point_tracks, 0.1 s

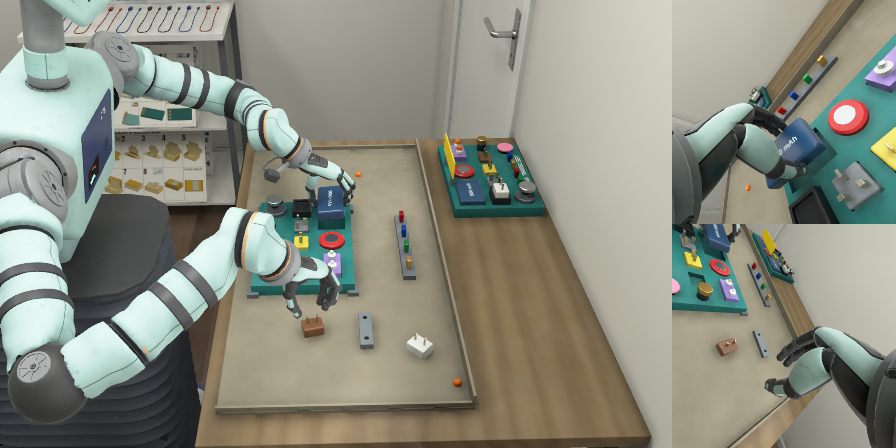R -40 125 1058, 1 81 59, 84 -32 43, 30, tips 13 19 104, 17 60 105, 3 61 105. L -10 -45 1407, 11 76 64, -99 10 6, 48, tips 12 -8 104, 18 -69 105, 3 -69 105. Base. Camera 1670, -1 -81 -59
0: (306.1, 242.6, 0.988)
1: (294.7, 311.3, 1.048)
2: (322.7, 299.1, 1.069)
3: (0.013, 0.019, 0.104)
4: (0.017, 0.060, 0.105)
5: (0.003, 0.061, 0.105)
10: (322.5, 151.7, 1.330)
11: (313.1, 202.3, 1.409)
12: (346.6, 198.9, 1.405)
13: (0.012, -0.008, 0.104)
14: (0.018, -0.069, 0.105)
15: (0.003, -0.069, 0.105)
base: (0.000, 0.000, 0.000)

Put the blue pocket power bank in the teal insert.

0: (306.0, 242.3, 0.988)
1: (294.5, 311.0, 1.048)
2: (322.8, 298.8, 1.069)
4: (0.017, 0.061, 0.105)
10: (322.8, 157.3, 1.340)
11: (317.2, 206.9, 1.418)
12: (343.3, 204.3, 1.415)
13: (0.015, -0.034, 0.099)
14: (0.018, -0.051, 0.102)
15: (0.003, -0.060, 0.103)
